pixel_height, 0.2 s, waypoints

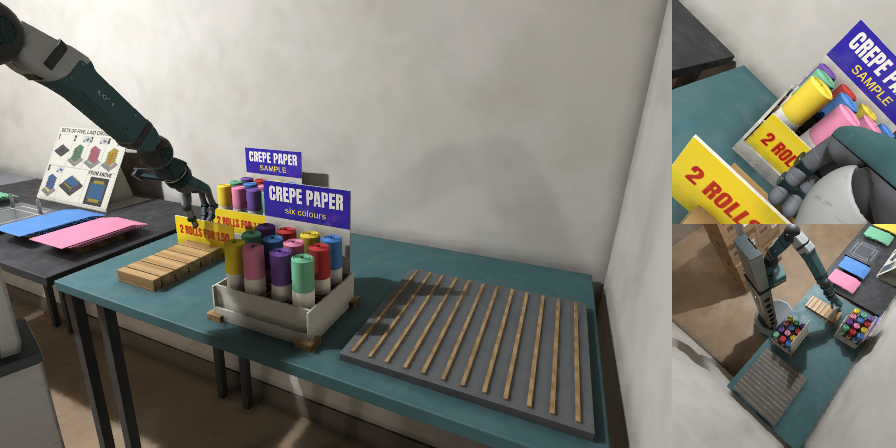R -360 354 1070, 3 100 4, 46 -5 89, 20, tips 15 29 125, 21 64 126, 4 64 125. Base. Camera 432, 0 32 95, 100 0 0

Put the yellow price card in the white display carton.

R200222073500500500500t500500500i500499500m500501500
